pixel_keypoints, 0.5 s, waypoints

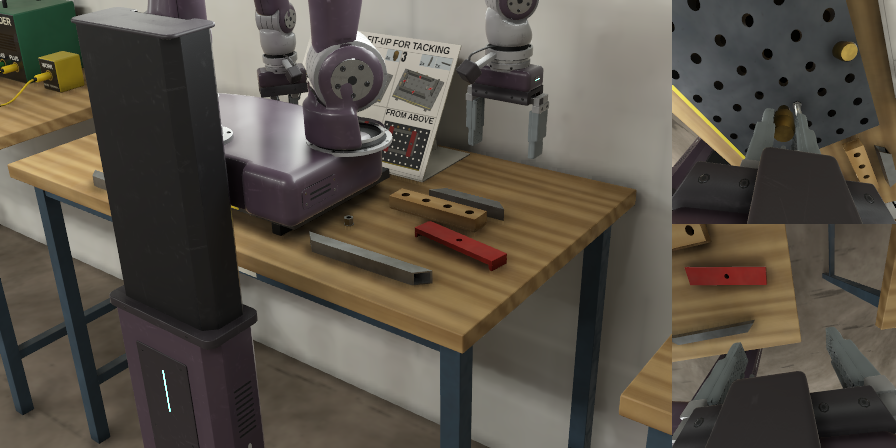R 262 -127 1336, 4 90 43, 77 25 -59, 94. L -101 -202 1778, 7 90 44, 98 -14 12, 24. Base. Camera 1603, -5 -90 -44

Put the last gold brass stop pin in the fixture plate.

R669264500635367500700388500 L363264557375344555366345556
